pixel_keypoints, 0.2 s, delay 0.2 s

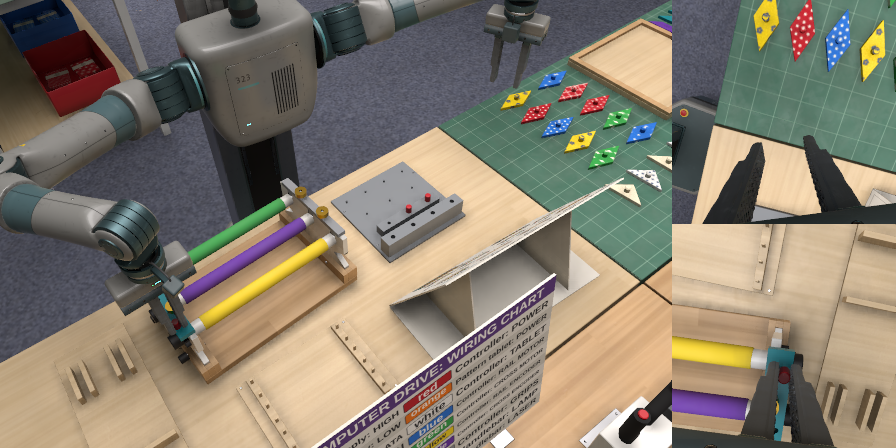R -286 176 1027, 6 65 76, -78 50 -37, 12. L 404 -346 1371, 5 64 76, 86 36 -37, 45. Base. Camera 1902, -6 -65 -76

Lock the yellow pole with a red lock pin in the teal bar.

R320587497345639496335649500 L676215500 B500500500
